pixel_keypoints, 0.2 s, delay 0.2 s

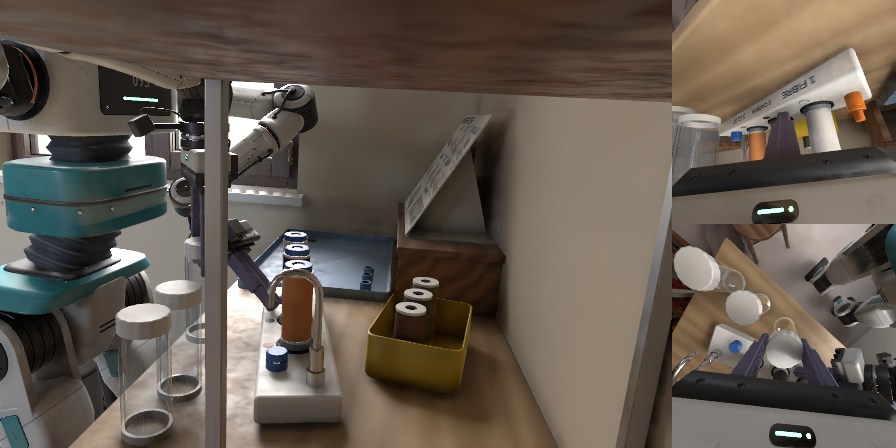R -193 55 739, -5 98 22, -42 -22 88, 58. L -111 135 871, 64 72 -27, 52 -15 84, 0. Base. Camera 381, 5 -98 -21

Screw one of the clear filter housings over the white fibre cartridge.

R371364480384496495360484467 L395540501439613502432618502 B500500500
